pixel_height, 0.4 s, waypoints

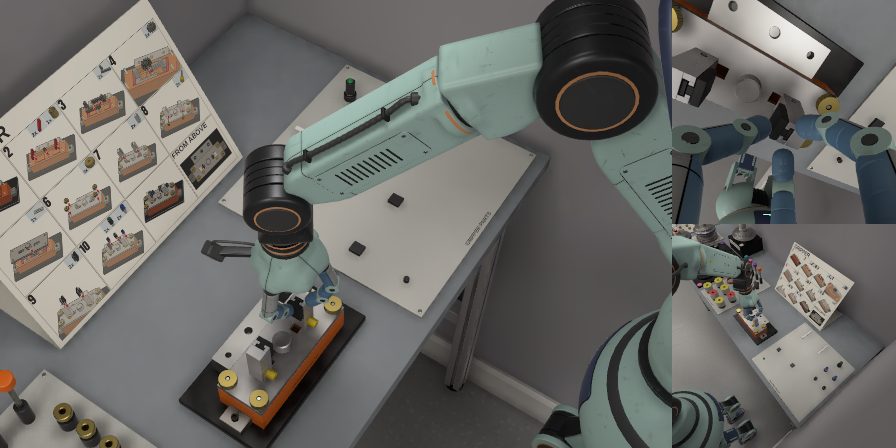R -50 1024 620, 4 100 8, 55 -9 83, 23, tips 0 -20 145, 17 9 146, -17 9 146. Base. Camera 1153, 0 81 58, 100 0 0

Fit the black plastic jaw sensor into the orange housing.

R294294133500500500506t500498500i503502500m497502500 B500500500
